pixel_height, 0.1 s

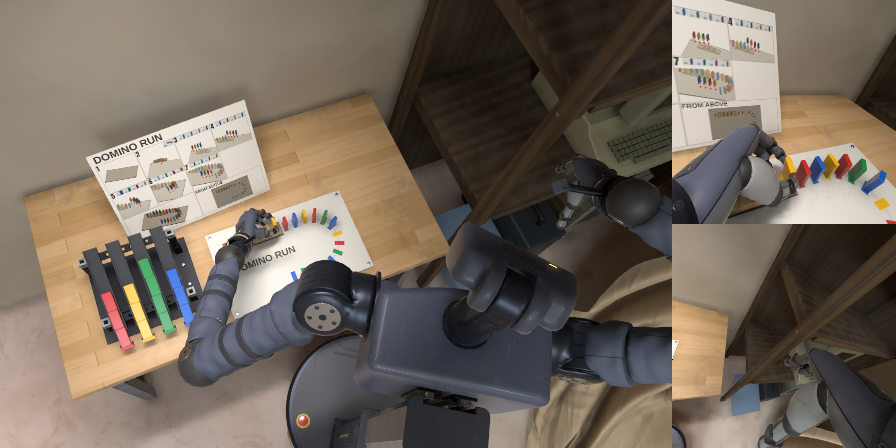R 514 884 446, 0 100 0, 19 0 98, 96, tips 15 -12 123, 21 106 124, 4 106 125, -13 107 122, -28 104 102. L -49 1414 589, 65 71 27, 39 0 -92, 11, tips 15 -27 124, 16 -62 125, 7 -45 63, -10 -42 56, -22 -42 51. Base. Camera 1470, 8 92 39, 100 -9 0

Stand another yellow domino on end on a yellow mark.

R561195586t500500500 L271222056500500500489t501488497i501511496m500500500r500500500l501501500 B500500500
